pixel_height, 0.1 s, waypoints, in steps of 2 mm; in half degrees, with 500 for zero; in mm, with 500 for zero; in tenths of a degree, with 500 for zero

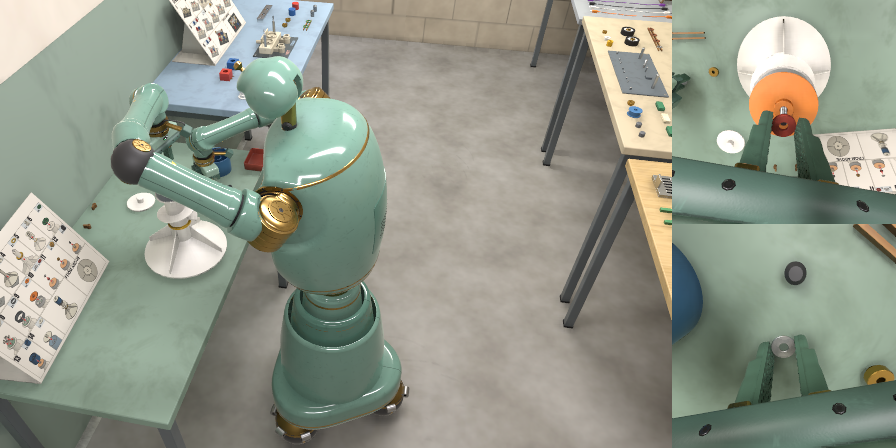R -433 1260 1512, 0 100 0, 57 0 -82, 22. L -459 944 1223, 0 100 0, -42 0 -91, 23. Base. Camera 1992, 0 69 73, 100 0 0

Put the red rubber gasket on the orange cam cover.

R210189365500500500494 L166168522500500500494 B501500500
